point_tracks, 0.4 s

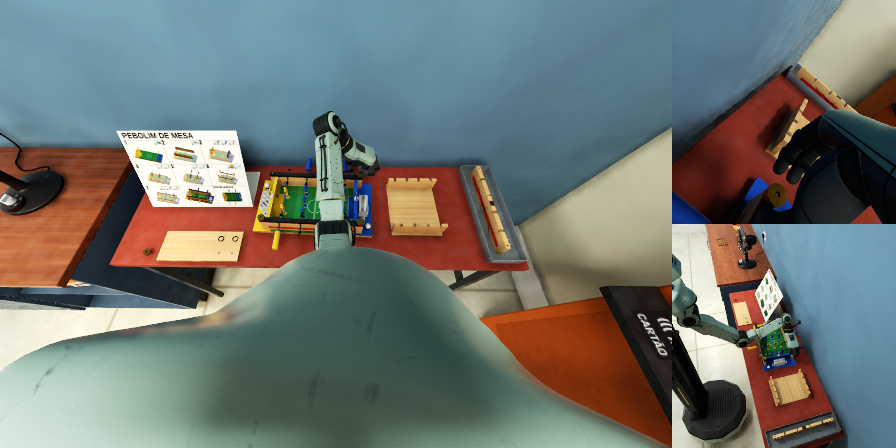R 97 -208 891, 0 47 88, 100 -3 1, 41, tips 19 26 148, 31 86 150, 8 86 149, -13 48 79. Base. Head 10 62. Camera 807, 0 -47 -88
0: (362.5, 147.6, 0.785)
1: (351.7, 170.9, 0.891)
2: (367.0, 170.4, 0.891)
3: (0.019, 0.026, 0.148)
4: (0.031, 0.086, 0.150)
5: (0.008, 0.086, 0.149)
6: (-0.013, 0.048, 0.079)
base: (0.000, 0.000, 0.000)
head: (0.173, 1.083)

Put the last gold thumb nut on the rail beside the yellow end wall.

0: (346.6, 143.9, 0.758)
1: (337.7, 169.7, 0.861)
2: (353.4, 166.5, 0.868)
3: (0.020, 0.025, 0.148)
4: (0.031, 0.087, 0.150)
5: (0.008, 0.087, 0.149)
6: (-0.013, 0.049, 0.079)
head: (0.174, 1.083)
